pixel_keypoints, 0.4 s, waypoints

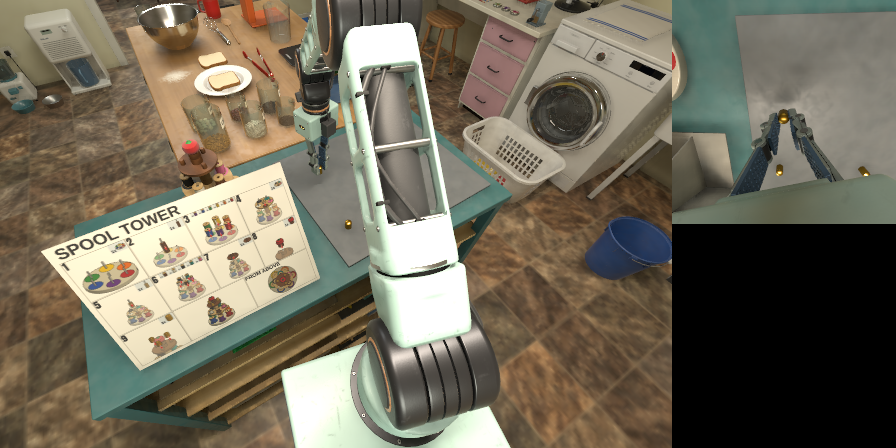R -47 -165 862, 0 58 81, 69 -59 42, 18. Base. Head -18 54. Camera 697, 0 -58 -81

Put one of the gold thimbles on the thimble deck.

R425330374430397390439388388 B500500500
